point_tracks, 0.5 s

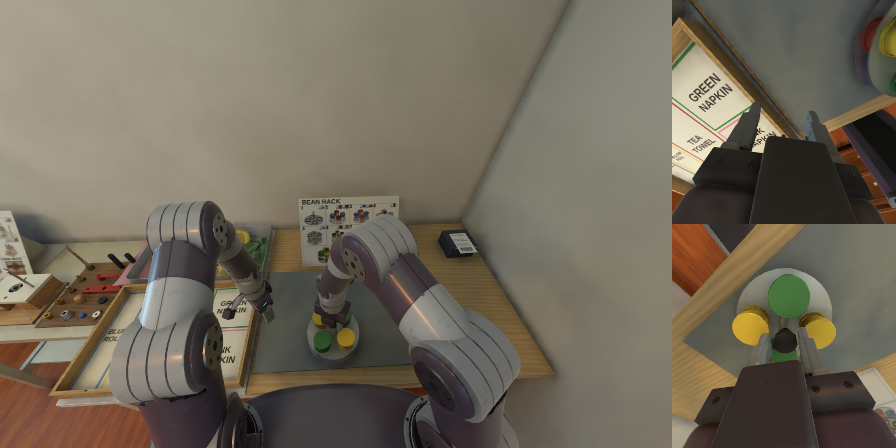R -9 308 739, 0 73 69, -92 -27 28, 39. L -236 280 766, 0 73 69, 74 46 -49, 64. Base. Camera 864, 0 -72 -69
0: (331.6, 302.8, 0.657)
1: (340.9, 325.5, 0.731)
2: (323.4, 318.2, 0.748)
10: (253.1, 290.0, 0.684)
11: (269.8, 318.3, 0.746)
12: (254.4, 301.7, 0.787)
base: (0.000, 0.000, 0.000)

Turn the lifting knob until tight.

0: (331.4, 302.8, 0.658)
1: (337.7, 325.0, 0.733)
2: (326.2, 318.7, 0.747)
10: (253.2, 290.0, 0.684)
11: (269.8, 318.2, 0.746)
12: (254.4, 301.7, 0.787)
